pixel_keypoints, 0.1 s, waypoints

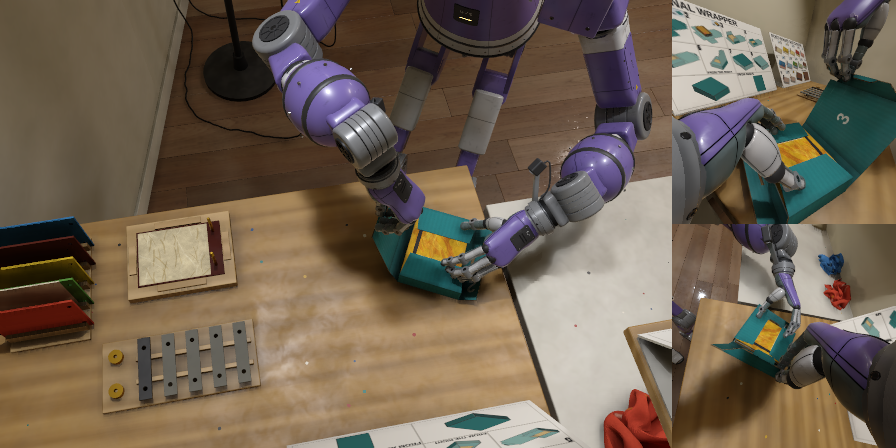R 81 -19 1040, -29 34 89, 88 45 11, 0, tips 16 42 124, 21 54 125, 3 52 125, -13 48 122. L 227 39 1141, -68 12 72, 46 -70 54, 81, tips 18 0 125, 21 -95 125, 4 -96 125, -11 -98 121. Base. Camera 1902, 0 -47 -88

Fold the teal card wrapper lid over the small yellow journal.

R605452492561482488570491491t501515494i499491496m501494497 L677522503630501504610563502t498501500i500501500m500501500r498502501 B500500500
